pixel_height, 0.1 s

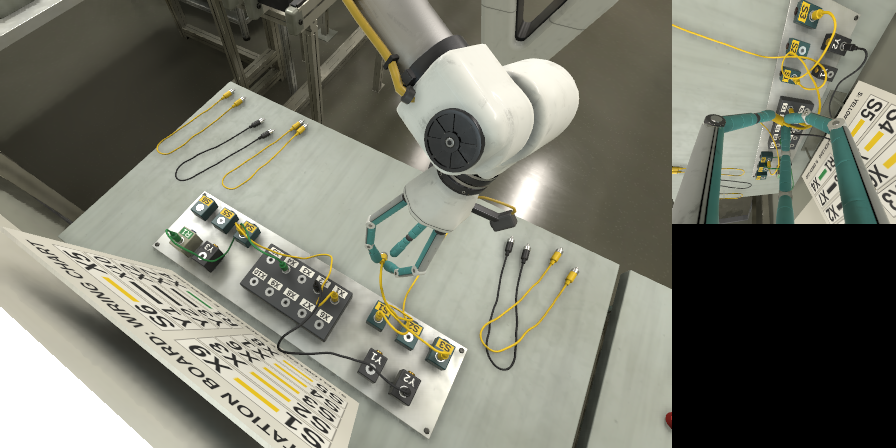R 72 493 190, -29 95 -11, -71 -29 -65, 15, tips 0 -22 199, 7 3 199, -9 8 201. Base. Camera 688, -2 89 46, 100 2 0

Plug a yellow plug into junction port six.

R360275190484507513485t500501500i494500498m506498498 B500500500
